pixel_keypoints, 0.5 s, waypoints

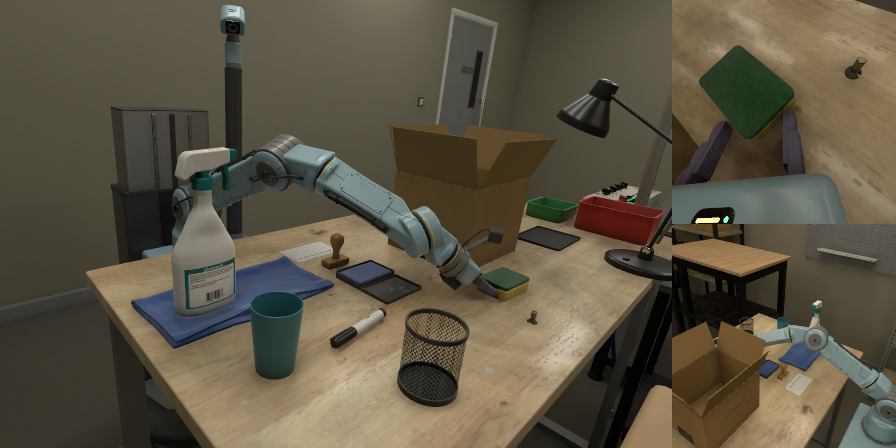R 307 131 825, 78 60 20, 1 31 -95, 62. Base. Camera 379, 7 -95 -31

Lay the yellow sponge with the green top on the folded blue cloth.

R608544500648590472654601530 B500501500
